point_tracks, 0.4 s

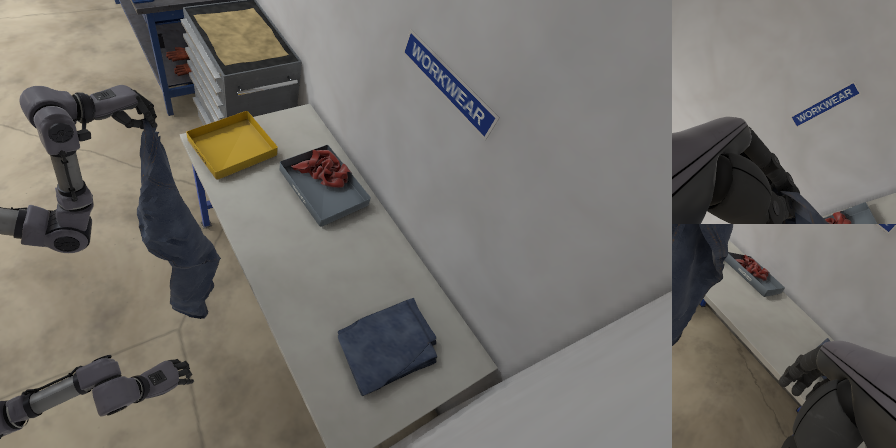R -487 450 1207, -11 54 84, 72 -54 44, 83, tips 15 -2 124, 25 96 126, 5 96 125, -15 95 122, -38 95 107. L -458 -249 1032, 33 30 89, -67 74 0, 0, tips 13 -39 124, 21 -49 125, 5 -51 126, -11 -47 122, -28 -48 109. Base. Camera 2415, 16 -56 -81
0: (156.2, 368.5, 1.106)
1: (150.0, 391.5, 1.184)
2: (182.0, 366.5, 1.229)
3: (0.015, -0.002, 0.124)
4: (0.025, 0.096, 0.126)
5: (0.005, 0.096, 0.125)
6: (-0.015, 0.095, 0.122)
7: (-0.038, 0.095, 0.107)
10: (109.9, 94.2, 0.925)
11: (146.8, 125.1, 1.032)
12: (152.3, 119.1, 1.032)
13: (0.013, -0.039, 0.124)
14: (0.021, -0.049, 0.125)
15: (0.005, -0.051, 0.126)
16: (-0.011, -0.047, 0.122)
17: (-0.028, -0.048, 0.109)
base: (0.000, 0.000, 0.000)

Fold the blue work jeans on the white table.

0: (156.3, 368.4, 1.106)
1: (150.1, 391.3, 1.184)
2: (182.2, 366.3, 1.230)
4: (0.025, 0.096, 0.125)
5: (0.005, 0.096, 0.126)
6: (-0.015, 0.096, 0.122)
7: (-0.038, 0.094, 0.107)
10: (122.5, 104.7, 0.962)
11: (151.6, 134.6, 1.072)
12: (156.8, 128.7, 1.074)
13: (0.020, -0.075, 0.105)
14: (0.019, -0.028, 0.114)
15: (0.005, -0.039, 0.120)
16: (-0.011, -0.048, 0.122)
17: (-0.029, -0.049, 0.110)
